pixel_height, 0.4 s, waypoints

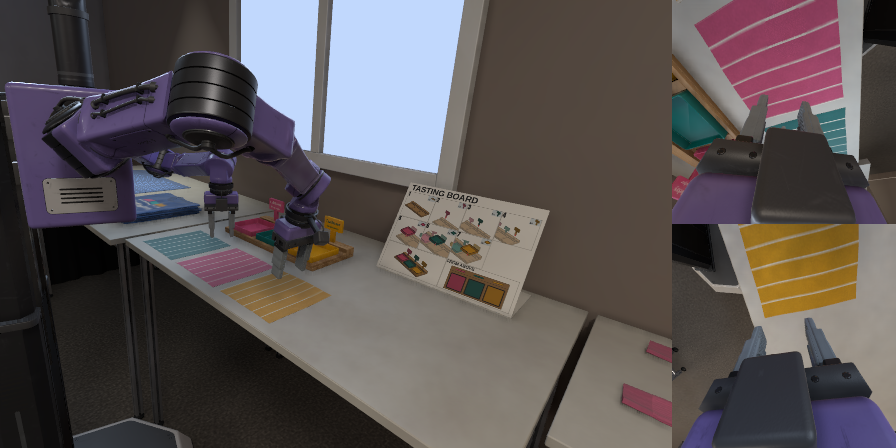R -80 347 779, -16 97 17, 70 -1 72, 57. L -318 377 1072, 0 100 0, -95 0 -30, 44. Base. Camera 473, 2 29 96, 100 -8 0

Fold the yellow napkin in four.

R280283086488498488492 L225246085500470500500 B500500500
